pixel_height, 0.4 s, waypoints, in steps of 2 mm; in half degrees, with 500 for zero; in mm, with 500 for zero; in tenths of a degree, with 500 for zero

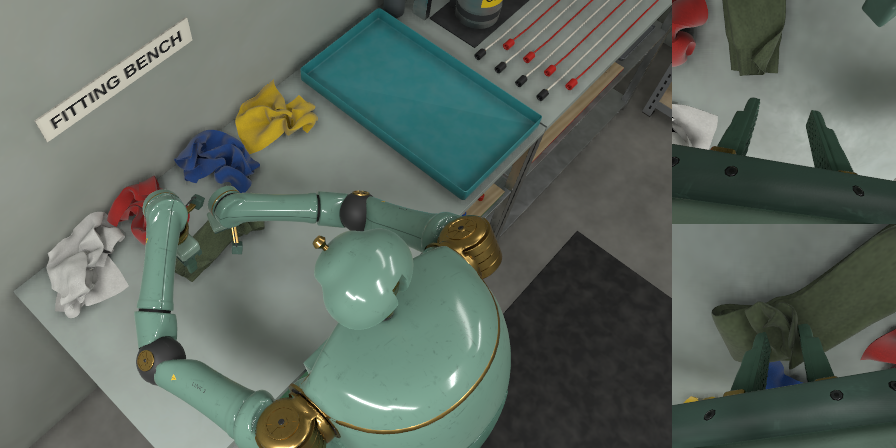R -240 1530 875, -6 93 36, -92 9 -39, 30. L -332 1419 715, 0 100 1, 70 1 -71, 49. Base. Camera 2330, 1 87 49, 100 -1 0

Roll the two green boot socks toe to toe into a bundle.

R238212422486514509500 L183261445503464504500 B500500500
